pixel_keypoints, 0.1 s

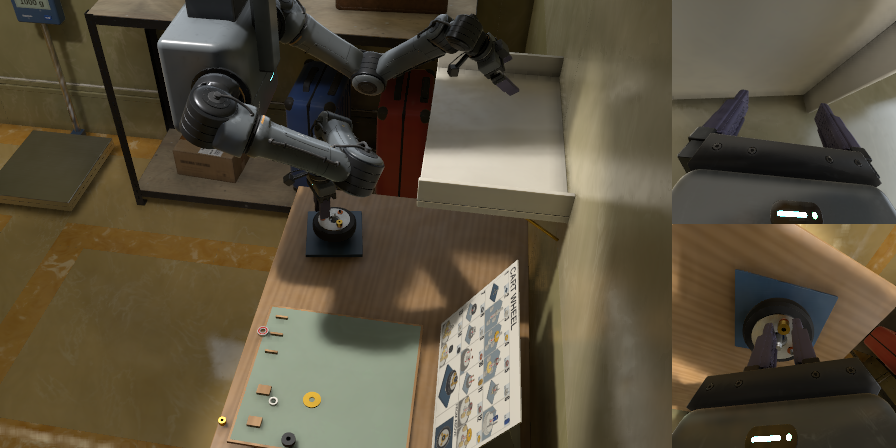R -38 -38 2020, 2 72 69, -40 -62 67, 25. L 441 -383 1842, 66 32 68, -5 -88 47, 94. Base. Camera 1459, -2 -73 -69

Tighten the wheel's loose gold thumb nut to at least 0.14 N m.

R484426496491482498480469496 L646241500 B500500500
